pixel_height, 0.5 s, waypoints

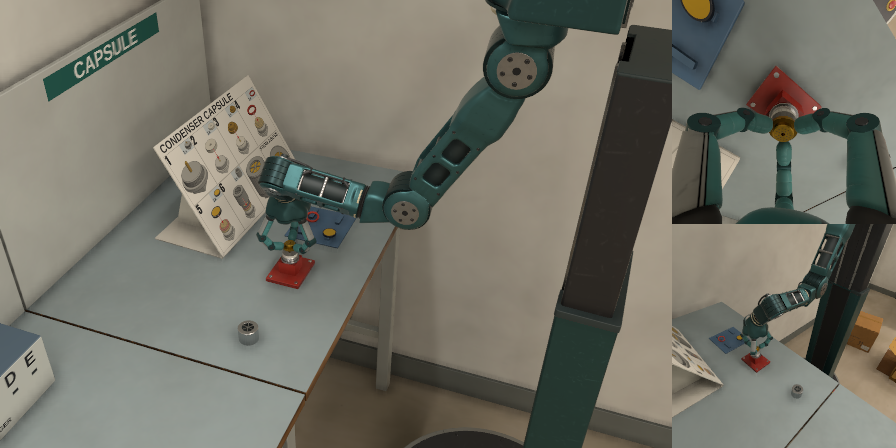R -101 984 1287, 0 100 0, -18 0 -98, 28, tips 0 -23 136, 19 11 136, -19 11 136. Base. Camera 1056, 0 58 81, 100 0 0

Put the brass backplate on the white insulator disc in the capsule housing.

R289249066500500500485t500502498i497499500m503499499 B500500500
